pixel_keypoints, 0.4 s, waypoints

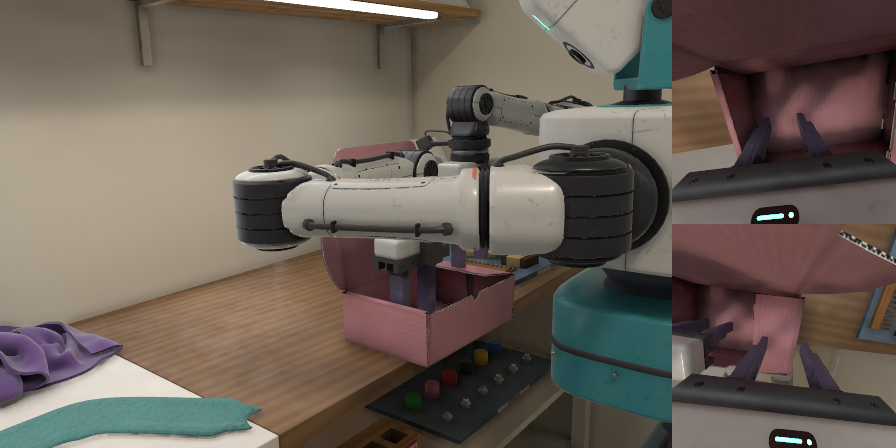R 233 55 1059, 4 98 19, 70 -17 70, 60. L 122 174 956, 4 98 20, 70 -17 69, 48. Base. Camera 380, -4 -98 -20

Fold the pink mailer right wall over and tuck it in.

R631455504617564503644548506 L575565503589665502563685503 B500500500
